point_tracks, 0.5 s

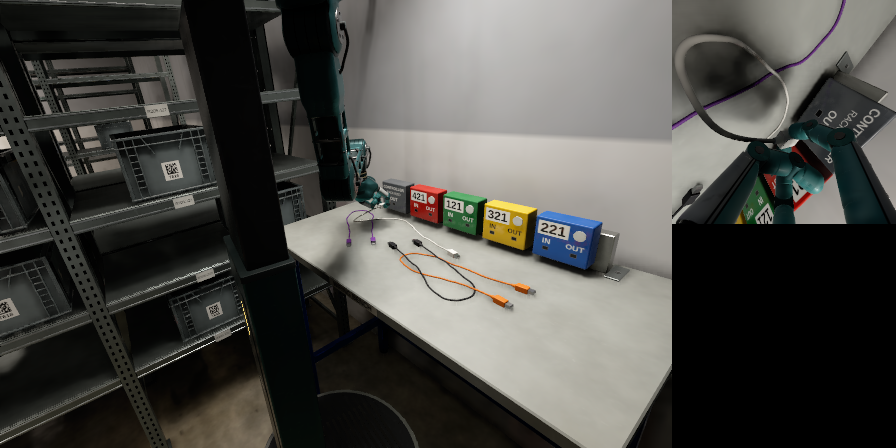R 163 -64 1196, 60 51 62, 54 -82 15, 24, tips 0 30 105, 13 8 149, -14 8 149. Base. Camera 479, -10 -92 -38
0: (362.1, 186.2, 1.121)
1: (376.9, 210.3, 1.193)
2: (383.3, 200.4, 1.199)
3: (0.000, 0.030, 0.105)
4: (0.013, 0.008, 0.149)
5: (-0.014, 0.008, 0.149)
base: (0.000, 0.000, 0.000)

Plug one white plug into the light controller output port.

0: (363.6, 187.3, 1.144)
1: (379.4, 209.2, 1.216)
2: (383.5, 202.8, 1.220)
4: (-0.001, 0.000, 0.141)
5: (0.001, 0.000, 0.141)
